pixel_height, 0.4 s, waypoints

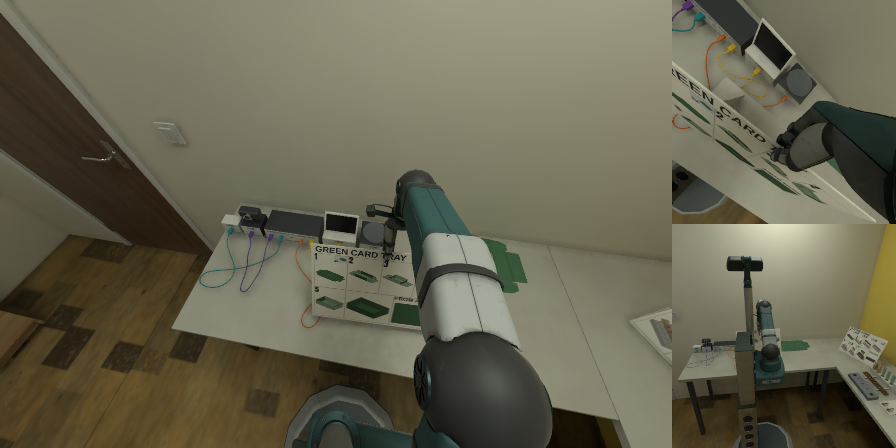R 144 579 310, -10 79 -60, 14 61 78, 0, tips 16 39 124, 21 51 126, 4 52 124. Base. Head 100 54. Camera 877, 0 81 59, 100 0 0

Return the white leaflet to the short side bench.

R383253273500500500500t506531484i497476487m501495498 B500500500
